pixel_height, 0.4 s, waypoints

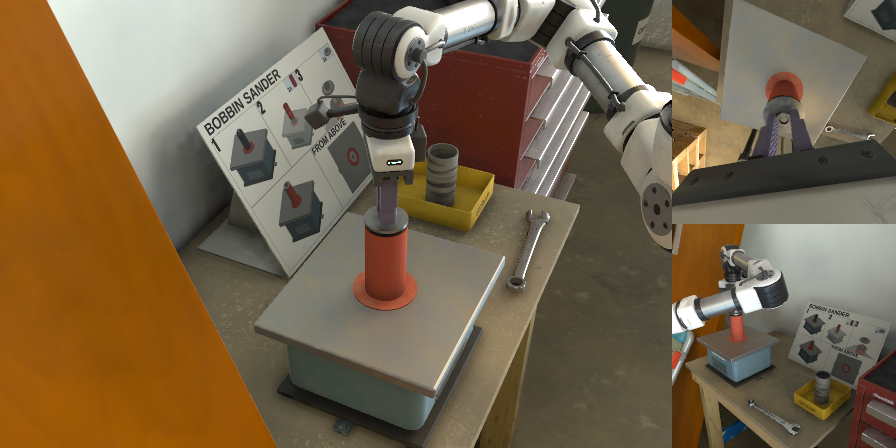R 48 589 794, 0 100 0, -9 0 100, 18. Base. Camera 877, -2 61 79, 100 3 0

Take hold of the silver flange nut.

R385208287500602499482 B500500500
